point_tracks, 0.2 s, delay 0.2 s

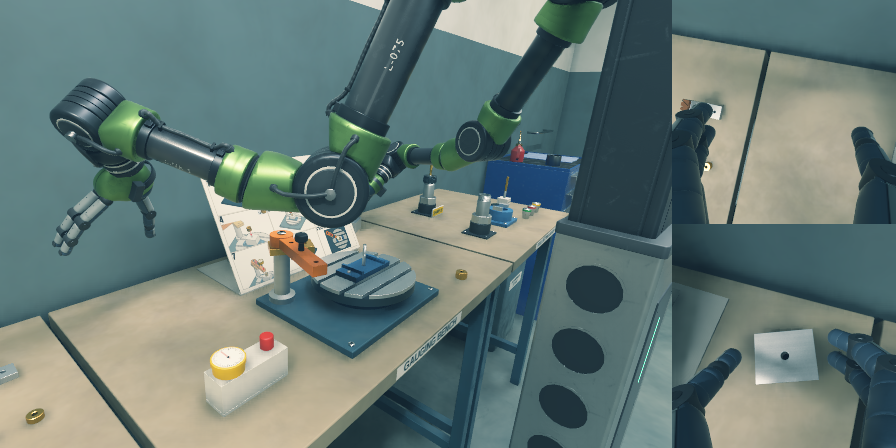R 54 -46 1302, -57 70 43, 33 -28 90, 82, tips 0 -50 146, 12 49 147, -12 50 147. L -396 22 679, -44 81 39, 54 -11 84, 126, tips 0 75 145, 12 -74 147, -12 -74 147. Base. Camera 427, 3 -95 -31
0: (372.7, 182.8, 1.251)
1: (346.4, 213.3, 1.256)
2: (355.2, 205.7, 1.348)
3: (0.000, -0.050, 0.146)
4: (0.012, 0.049, 0.147)
5: (-0.012, 0.050, 0.147)
10: (125.3, 177.4, 0.632)
11: (148.8, 230.2, 0.740)
12: (62.9, 242.0, 0.618)
13: (0.000, 0.075, 0.145)
14: (0.012, -0.074, 0.147)
15: (-0.012, -0.074, 0.147)
base: (0.000, 0.000, 0.000)

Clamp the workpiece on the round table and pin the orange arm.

0: (371.9, 192.4, 1.260)
1: (345.8, 222.7, 1.265)
2: (354.5, 214.5, 1.358)
4: (0.012, 0.050, 0.147)
10: (125.3, 177.4, 0.632)
11: (148.8, 230.2, 0.741)
12: (62.9, 242.0, 0.619)
